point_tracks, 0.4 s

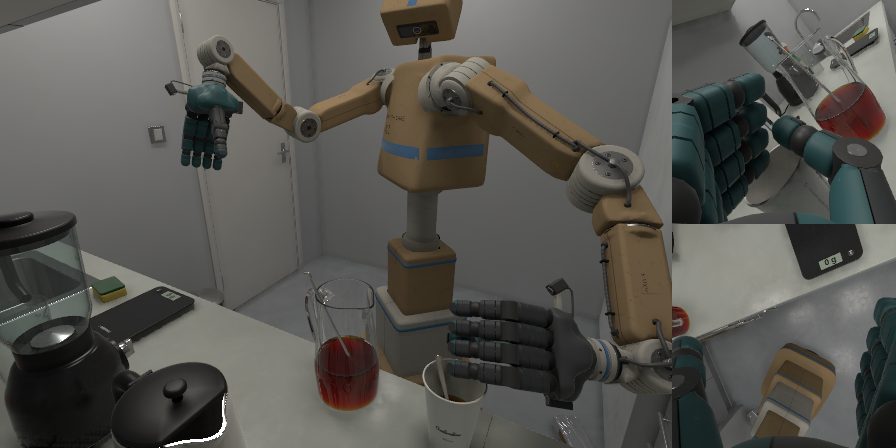R -324 -180 946, -4 100 -2, -55 0 83, 156, tips 0 -96 181, 43 93 184, 14 93 184, -14 93 184, -43 93 184. L 192 177 559, -99 -11 11, 7 35 94, 4, tips 0 3 174, 43 -27 183, 14 -27 183, -14 -27 183, -43 -27 183. Camera 527, -4 -94 -33
0: (211.9, 107.5, 0.949)
1: (219.5, 147.6, 0.872)
2: (201.2, 158.4, 1.019)
3: (0.000, -0.096, 0.181)
4: (0.043, 0.093, 0.184)
5: (0.014, 0.093, 0.184)
6: (-0.014, 0.093, 0.184)
7: (-0.043, 0.093, 0.184)
10: (543.0, 351.1, 0.545)
11: (458.5, 339.4, 0.570)
12: (462.5, 338.6, 0.548)
13: (0.000, 0.003, 0.174)
14: (0.043, -0.027, 0.183)
15: (0.014, -0.027, 0.183)
16: (-0.014, -0.027, 0.183)
17: (-0.043, -0.027, 0.183)

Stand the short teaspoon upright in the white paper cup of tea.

0: (212.2, 107.3, 0.949)
1: (219.8, 147.5, 0.873)
2: (201.5, 158.2, 1.020)
10: (585.0, 337.9, 0.528)
11: (496.1, 326.2, 0.552)
12: (501.7, 324.8, 0.530)
13: (0.000, 0.003, 0.175)
